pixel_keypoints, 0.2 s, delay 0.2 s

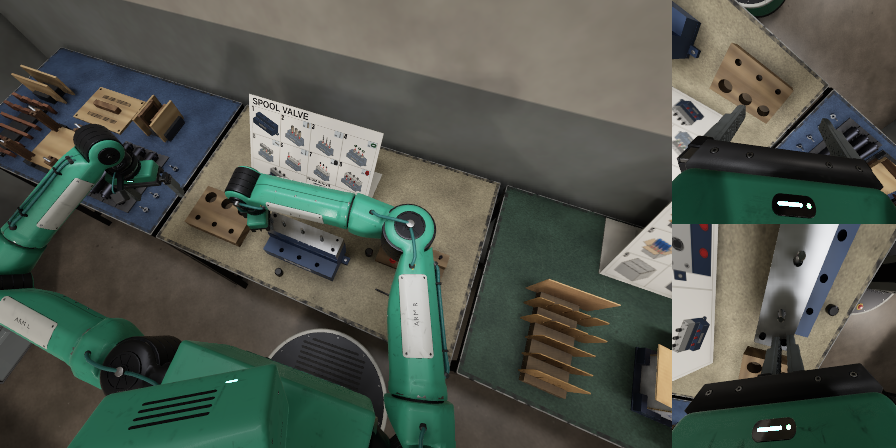R -192 -2 894, 6 39 92, 7 91 -40, 9. L -481 -81 845, 7 40 92, -100 9 4, 110. Base. Camera 942, -7 -39 -92

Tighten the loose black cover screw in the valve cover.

R420469500435494496430500504 L293417500 B500500500
